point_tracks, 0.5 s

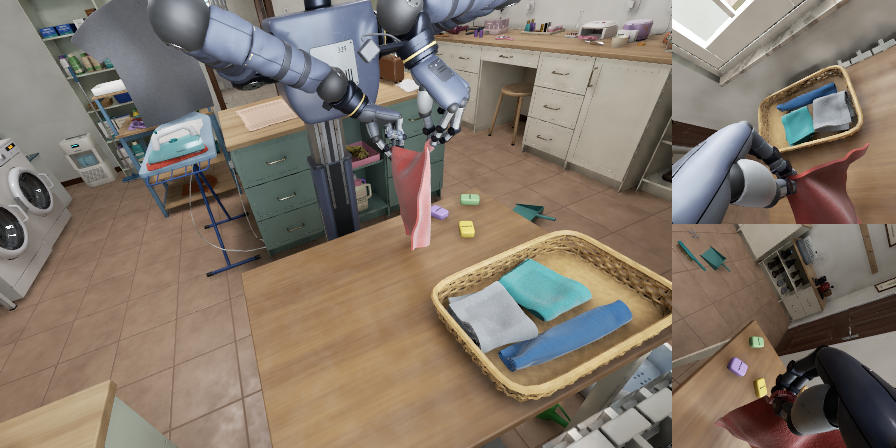R 140 -179 798, 33 91 26, 88 -40 27, 0, tips 16 44 122, 24 57 125, 6 55 124, -10 43 56, -22 41 51. L 186 -161 594, 10 65 76, -71 -48 51, 0, tips 13 -38 126, 20 -49 125, 8 -50 126, -10 -43 56, -22 -42 51. Base. Camera 584, -15 -79 -59
0: (376.4, 104.7, 0.767)
1: (387.1, 153.7, 0.796)
2: (393.7, 151.0, 0.801)
3: (0.016, 0.044, 0.122)
4: (0.024, 0.057, 0.125)
5: (0.006, 0.055, 0.124)
6: (-0.010, 0.043, 0.056)
7: (-0.022, 0.041, 0.051)
10: (443.7, 73.7, 0.504)
11: (429.1, 135.8, 0.600)
12: (438.4, 139.4, 0.589)
13: (0.013, -0.038, 0.126)
14: (0.020, -0.049, 0.125)
15: (0.008, -0.050, 0.126)
16: (-0.010, -0.043, 0.056)
17: (-0.022, -0.042, 0.051)
base: (0.000, 0.000, 0.000)

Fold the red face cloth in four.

0: (376.5, 104.9, 0.766)
1: (387.1, 153.9, 0.795)
2: (393.7, 151.2, 0.801)
3: (0.018, 0.061, 0.114)
4: (0.022, 0.046, 0.120)
5: (0.006, 0.045, 0.119)
6: (-0.010, 0.043, 0.055)
7: (-0.021, 0.041, 0.051)
10: (443.3, 73.9, 0.503)
11: (428.8, 136.0, 0.599)
12: (438.1, 139.6, 0.589)
13: (0.018, -0.069, 0.112)
14: (0.019, -0.035, 0.119)
15: (0.004, -0.037, 0.118)
16: (-0.010, -0.044, 0.055)
17: (-0.021, -0.041, 0.052)
